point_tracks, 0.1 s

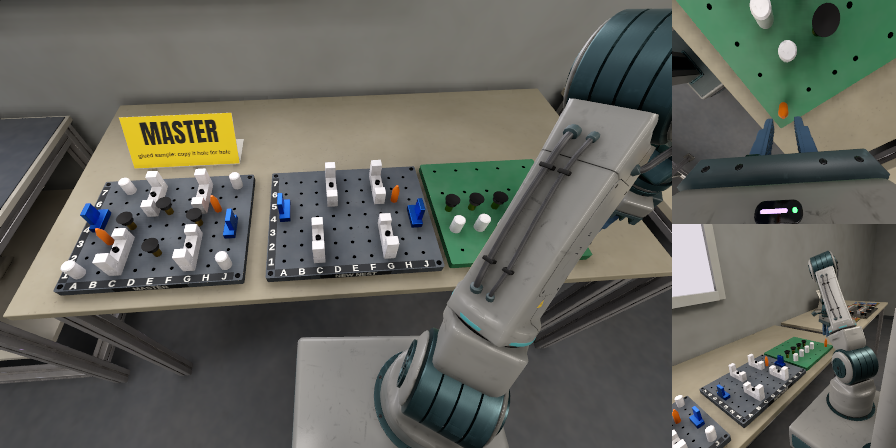R 550 -3 668, 0 58 82, 44 -73 52, 29. Base. Head -1 54. Camera 646, 0 -58 -81
0: (636.8, 183.0, 0.570)
1: (592.3, 229.8, 0.655)
2: (592.5, 213.2, 0.680)
base: (0.000, 0.000, 0.000)
head: (-0.015, 0.951)

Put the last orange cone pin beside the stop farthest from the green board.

0: (635.6, 183.8, 0.571)
1: (591.4, 230.3, 0.657)
2: (591.7, 213.7, 0.682)
head: (-0.017, 0.949)
